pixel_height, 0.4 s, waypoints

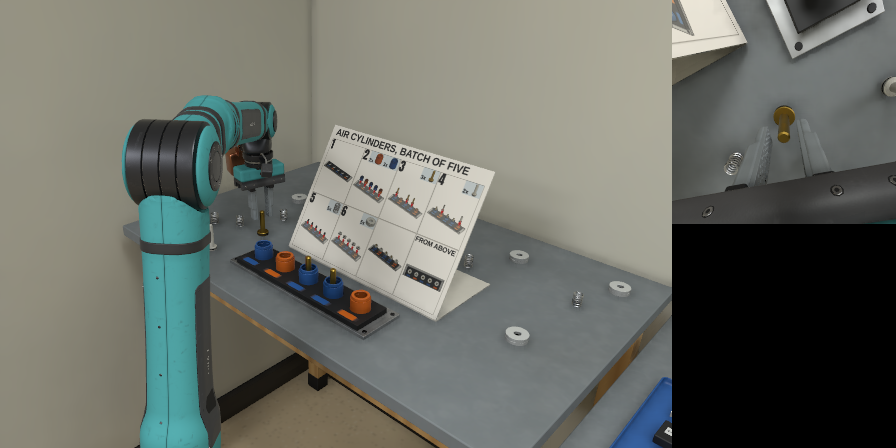R -170 607 1318, 2 100 -4, -84 0 -54, 28. Base. Camera 664, 1 43 90, 100 -1 0

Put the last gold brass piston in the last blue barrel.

R261212056504500503500 B500500500
